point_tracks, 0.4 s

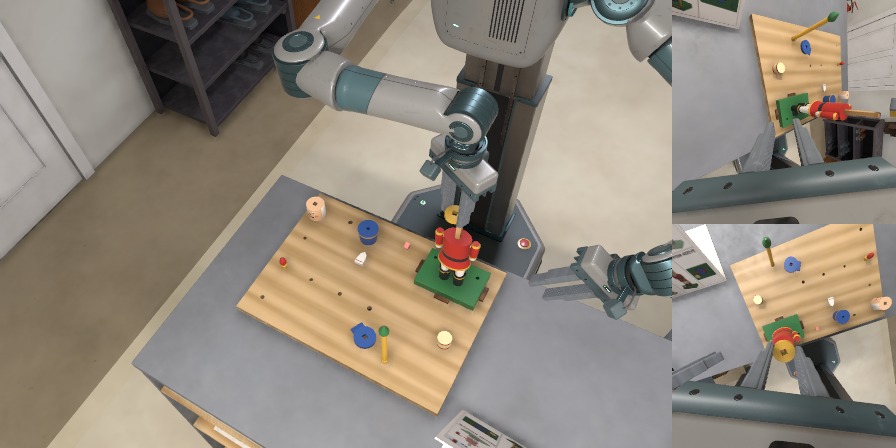R 230 -23 1147, 7 57 82, -52 -68 52, 37. L 409 125 1170, -49 19 85, -71 -66 -26, 33. Base. Camera 2101, -7 -57 -82
0: (460.4, 171.4, 1.048)
1: (463.5, 221.2, 1.132)
2: (445.0, 201.4, 1.162)
10: (594.8, 279.2, 1.069)
11: (533.9, 277.6, 1.163)
12: (550.4, 294.6, 1.177)
base: (0.000, 0.000, 0.000)

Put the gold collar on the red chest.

0: (468.1, 171.9, 1.063)
1: (468.3, 219.3, 1.149)
2: (453.2, 202.9, 1.173)
10: (594.8, 279.2, 1.069)
11: (533.9, 277.6, 1.163)
12: (550.4, 294.5, 1.177)
